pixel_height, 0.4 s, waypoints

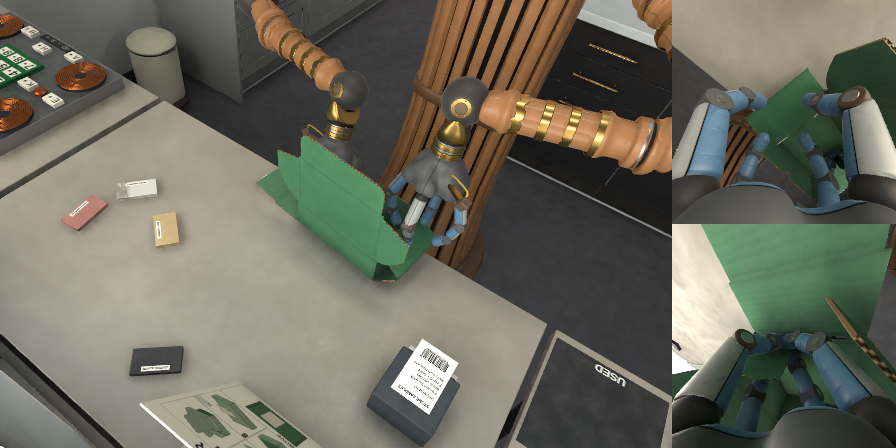R 43 851 734, -15 91 -40, 98 8 -19, 2, tips 0 -12 177, 9 -3 177, -3 9 178, -12 0 178. L 241 743 601, -9 97 -22, -55 -24 -80, 74, tips 0 48 179, 46 0 178, 0 -46 178, -47 0 179. Base. Camera 871, 7 78 63, 100 -10 0

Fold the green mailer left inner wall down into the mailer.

R318208010501500500498t500518488i472503480m503469478r531500478 L410224127508458507487t500492500i494500500m500506500r507500500 B500500500
